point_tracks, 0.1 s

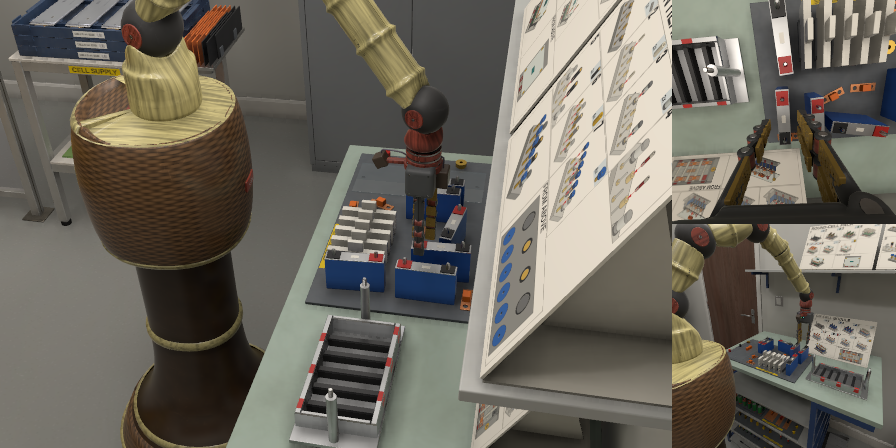R 164 26 1595, 4 80 60, 26 -58 77, 41. Base. Camera 1136, -4 -80 -59
0: (421.9, 184.5, 1.523)
1: (417.5, 246.0, 1.571)
2: (423.3, 227.0, 1.618)
base: (0.000, 0.000, 0.000)

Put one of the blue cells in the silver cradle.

0: (423.7, 186.2, 1.524)
1: (419.3, 247.6, 1.571)
2: (424.8, 228.4, 1.619)
